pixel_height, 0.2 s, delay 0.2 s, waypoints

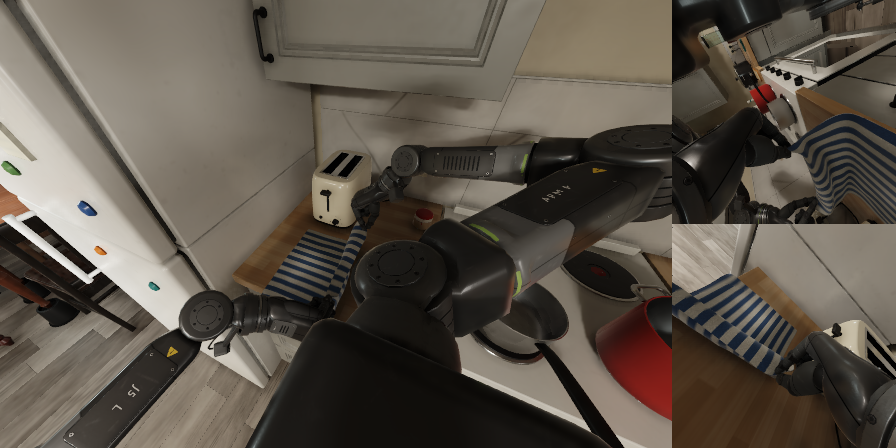R 86 433 477, 11 99 -3, -94 11 32, 0, tips 13 42 124, 20 51 126, 7 45 63, -10 43 56, -22 42 51. L -18 437 241, 54 38 75, -76 -17 63, 0, tips 12 -44 125, 17 -54 126, 6 -45 63, -10 -43 56, -22 -42 51. Camera 562, 0 67 74, 100 0 0

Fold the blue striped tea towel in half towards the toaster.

R354220135509525501500t504514495i499484493m500500500r500500500l501499501 L312294130479479480500t505482493i502517493m500501501r500500500l501501500
